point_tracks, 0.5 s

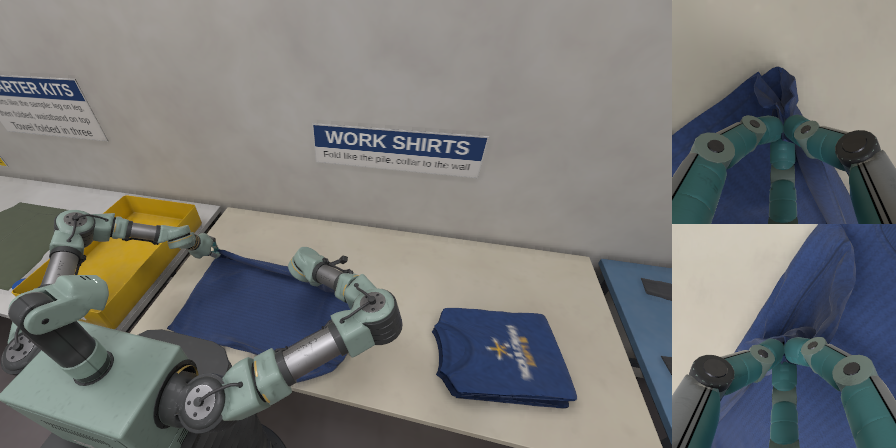R -39 169 1154, 18 26 95, -19 96 -22, 1, tips 0 -8 149, 8 4 149, -7 4 149. L -484 110 1374, 17 28 94, 19 -95 25, 2, tips 0 9 148, 7 -6 149, -8 -6 148. Base. Camera 1045, -4 -75 -66
0: (315.0, 268.8, 1.040)
1: (323.9, 270.3, 1.156)
2: (322.7, 276.5, 1.151)
3: (0.000, -0.008, 0.149)
4: (0.008, 0.004, 0.149)
5: (-0.007, 0.004, 0.149)
10: (197.2, 243.7, 1.261)
11: (214.6, 247.8, 1.377)
12: (213.1, 253.1, 1.372)
13: (0.000, 0.009, 0.148)
14: (0.007, -0.006, 0.149)
15: (-0.008, -0.006, 0.148)
base: (0.000, 0.000, 0.000)

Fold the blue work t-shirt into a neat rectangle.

0: (311.8, 290.3, 1.035)
1: (321.2, 289.4, 1.152)
2: (318.7, 301.3, 1.141)
3: (0.000, 0.013, 0.136)
4: (-0.018, -0.010, 0.130)
5: (0.018, -0.010, 0.129)
10: (195.1, 251.0, 1.256)
11: (213.6, 251.8, 1.374)
12: (211.0, 261.2, 1.365)
13: (0.000, -0.013, 0.136)
14: (-0.016, 0.010, 0.130)
15: (0.017, 0.009, 0.131)
